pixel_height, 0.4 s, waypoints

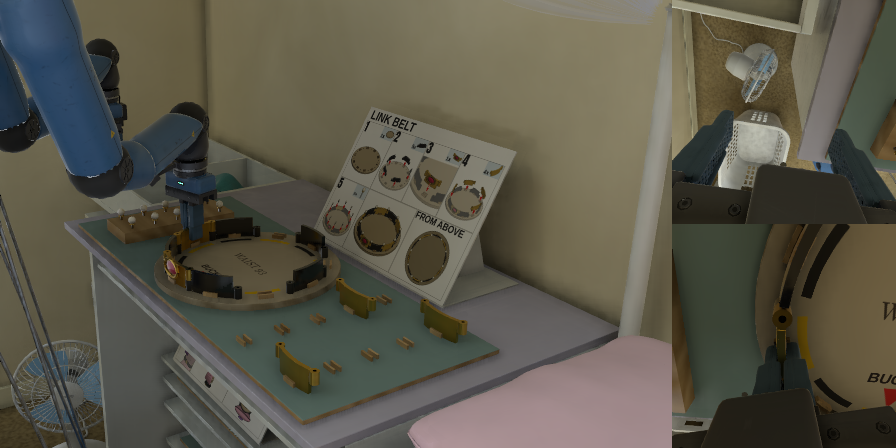R -271 597 1563, 0 100 0, 79 0 -61, 7. L -507 525 1856, 0 100 0, 57 0 -82, 94. Base. Camera 648, 1 34 94, 100 -2 0

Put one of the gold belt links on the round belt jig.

R192232049500500500523 L107154123 B500500500
